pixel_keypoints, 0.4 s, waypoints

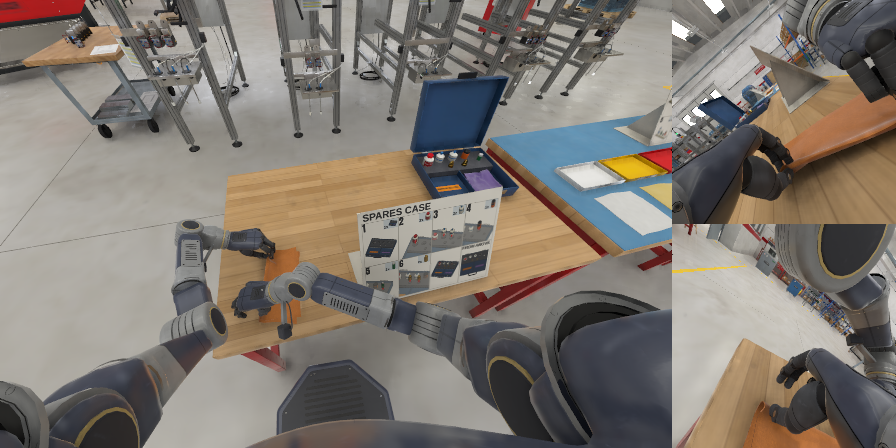R -237 253 640, -25 60 75, -97 -14 -22, 30, tips 15 24 124, 23 69 125, 6 70 125, -10 40 66, -21 39 59. L -229 107 757, 40 52 76, -90 37 22, 0, tips 16 -42 122, 23 -56 124, 6 -55 124, -10 -43 57, -22 -41 52. Base. Head -8 52. Camera 689, 0 -61 -79

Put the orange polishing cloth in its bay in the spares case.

R413602471427626476408625479t500500500i500501500m500501500r500500500l500500500 L402516478422546485434538476t499518502i500487501m501486502r500501507l501502506 B500500500 E500500
